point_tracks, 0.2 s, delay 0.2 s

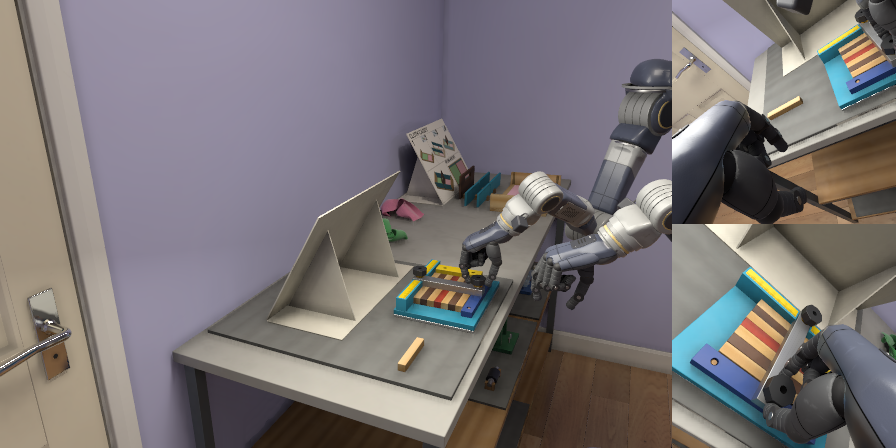R 320 124 1208, 4 94 33, -91 -10 39, 15, tips 16 26 124, 15 68 126, 7 45 63, -10 42 56, -22 41 51. L 394 133 966, -13 92 36, 95 22 -22, 26, tips 15 -19 124, 15 -75 125, 7 -44 74, -10 -40 66, -22 -39 59. Base. Camera 596, -4 -95 -32
0: (480.1, 228.0, 1.169)
1: (485.4, 279.4, 1.201)
2: (469.4, 277.2, 1.215)
3: (0.016, 0.026, 0.124)
4: (0.015, 0.068, 0.126)
5: (0.007, 0.045, 0.063)
6: (-0.010, 0.042, 0.056)
7: (-0.022, 0.041, 0.051)
10: (573.2, 236.2, 0.922)
11: (567.3, 300.3, 0.961)
12: (540.7, 293.9, 0.971)
13: (0.015, -0.019, 0.124)
14: (0.015, -0.075, 0.125)
15: (0.007, -0.044, 0.074)
16: (-0.010, -0.040, 0.066)
17: (-0.022, -0.039, 0.059)
base: (0.000, 0.000, 0.000)

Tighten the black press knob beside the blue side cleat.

0: (480.6, 228.3, 1.168)
1: (484.7, 276.4, 1.217)
2: (470.7, 280.9, 1.197)
3: (0.015, 0.020, 0.124)
4: (0.015, 0.073, 0.126)
5: (0.007, 0.044, 0.066)
6: (-0.010, 0.041, 0.057)
7: (-0.021, 0.041, 0.052)
10: (572.9, 236.0, 0.923)
11: (567.1, 300.2, 0.961)
12: (540.5, 293.8, 0.972)
14: (0.015, -0.076, 0.125)
17: (-0.021, -0.039, 0.059)
